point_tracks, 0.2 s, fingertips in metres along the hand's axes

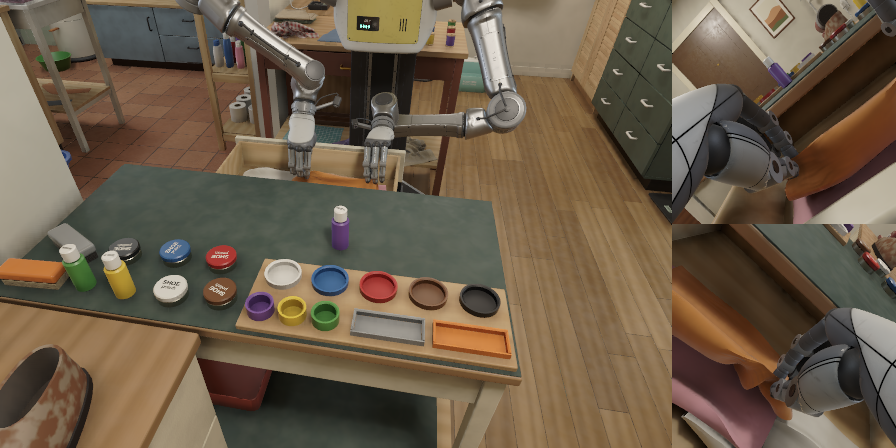R -84 -147 1177, -6 78 62, -10 61 -78, 0, tips 19 55 132, 24 69 135, 7 63 135, -11 62 131. L 96 -123 1152, -4 100 7, 19 -6 98, 0, tips 19 -52 133, 25 -66 134, 6 -60 136, -11 -58 131. Base. Camera 1376, 0 -78 -63
0: (304.8, 129.0, 1.103)
1: (304.8, 167.4, 1.185)
2: (303.6, 171.1, 1.169)
3 thumb: (0.019, 0.055, 0.132)
4 index: (0.024, 0.069, 0.135)
5 middle: (0.007, 0.063, 0.135)
6 ring: (-0.011, 0.062, 0.131)
10: (373.0, 131.8, 1.144)
11: (371.4, 177.3, 1.162)
12: (370.5, 177.0, 1.142)
13 thumb: (0.019, -0.052, 0.133)
14 index: (0.025, -0.066, 0.134)
15 middle: (0.006, -0.060, 0.136)
16 ring: (-0.011, -0.058, 0.131)
base: (0.000, 0.000, 0.000)

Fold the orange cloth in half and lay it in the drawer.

0: (305.1, 128.1, 1.106)
1: (305.1, 166.0, 1.190)
2: (304.0, 169.9, 1.174)
3 thumb: (0.022, 0.077, 0.120)
4 index: (0.023, 0.055, 0.130)
5 middle: (0.007, 0.055, 0.131)
10: (373.0, 130.8, 1.150)
11: (371.4, 176.1, 1.168)
12: (370.6, 175.8, 1.148)
13 thumb: (0.022, -0.078, 0.120)
14 index: (0.023, -0.053, 0.129)
15 middle: (0.006, -0.048, 0.130)
